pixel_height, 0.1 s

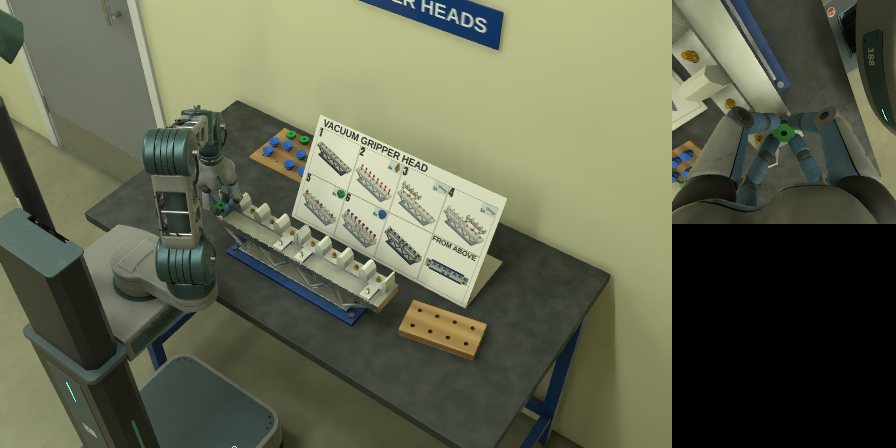R -343 1435 1487, 0 100 0, -92 0 38, 22, tips 0 -20 157, 20 0 157, 0 21 157, -21 0 157. Base. Camera 1579, -2 71 70, 100 3 0

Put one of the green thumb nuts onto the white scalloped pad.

R220205141500499500485t500511495i483501492m500482490r518501490 B500500500
